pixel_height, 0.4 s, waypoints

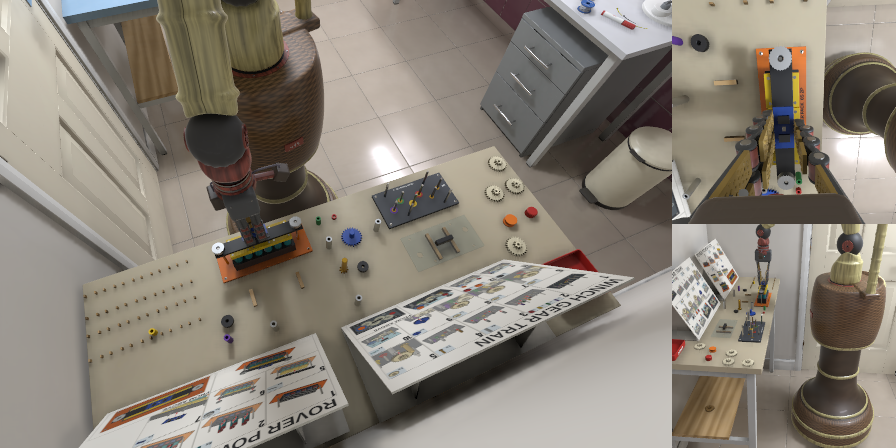R -162 657 341, -1 100 0, -38 0 93, 23. Base. Camera 774, 2 88 48, 100 -2 0

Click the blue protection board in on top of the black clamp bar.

R255229111500500500478 B500500500
